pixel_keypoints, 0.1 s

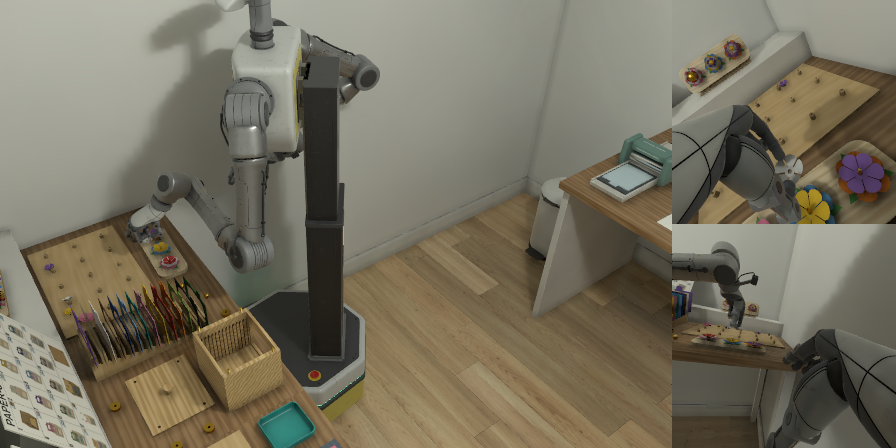R -309 -132 2264, -34 94 7, -88 -29 -38, 104, tips 9 -10 133, 25 112 135, 6 113 135, -11 113 131. L -596 49 2022, -3 72 69, 91 -27 32, 16, tips 16 -28 122, 18 -73 123, 7 -47 74, -11 -45 66. Base. Camera 1349, 0 -79 -62

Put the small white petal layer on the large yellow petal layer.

R423395500428451500396435500t500500500i500500500m500500500r500500500 L313480503324520502315522505t500498500i500501499m500500500r500500500 B500500500
